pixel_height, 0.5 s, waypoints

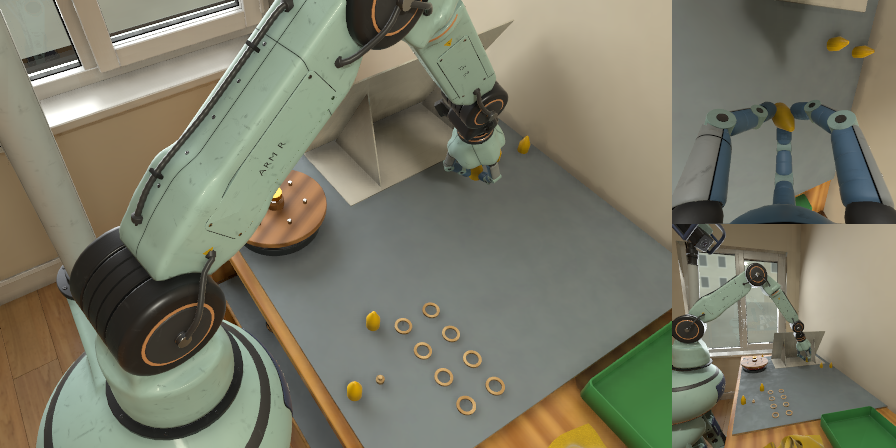R 259 718 747, 24 91 33, 97 -26 1, 18, tips 0 -18 146, 14 8 146, -14 8 146. Base. Camera 844, -1 76 65, 100 1 0

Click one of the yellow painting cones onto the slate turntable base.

R415169148498500503485t500525486i471483478m530483477 B500500500
